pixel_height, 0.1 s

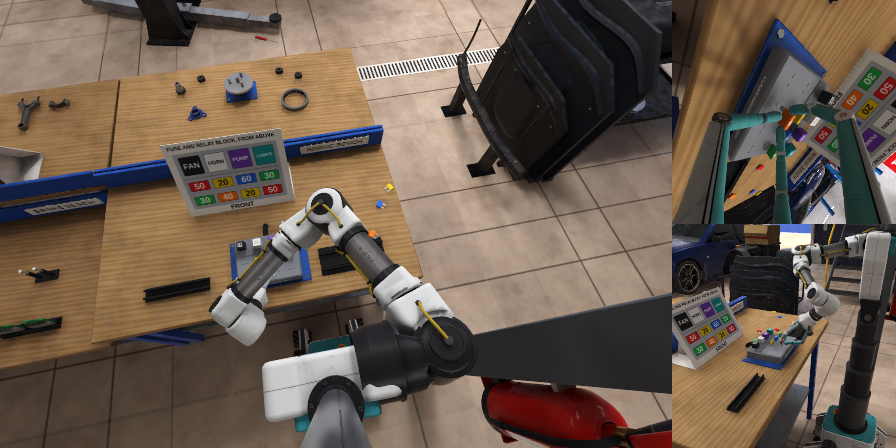R -263 1048 279, -13 74 66, -15 -67 73, 19, tips 0 -10 196, 19 4 198, -18 4 198. Base. Camera 1137, 0 91 41, 100 0 0

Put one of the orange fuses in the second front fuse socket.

R259274084500499501485t500500500i485498496m514498496 B500500500
